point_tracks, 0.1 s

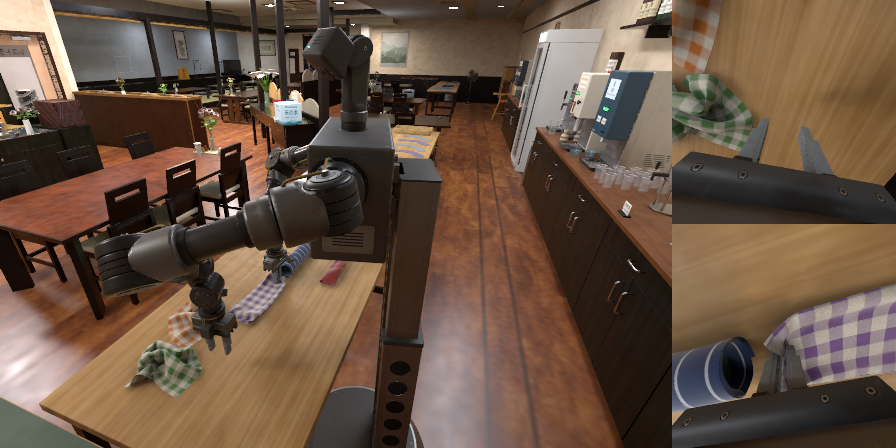R -241 230 1378, -1 89 45, -38 41 -83, 9. L -334 356 964, -1 89 45, 96 13 -24, 42. Base. Camera 841, 0 -89 -45
0: (274.2, 253.9, 1.324)
1: (278.2, 276.9, 1.390)
2: (274.5, 280.7, 1.366)
10: (212.2, 314.5, 0.909)
11: (228.4, 348.8, 0.956)
12: (209.4, 344.2, 0.971)
base: (0.000, 0.000, 0.000)

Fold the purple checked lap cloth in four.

0: (274.0, 254.9, 1.323)
1: (277.9, 277.9, 1.389)
2: (274.4, 281.6, 1.366)
10: (212.0, 314.4, 0.910)
11: (228.3, 348.8, 0.956)
12: (209.3, 344.2, 0.971)
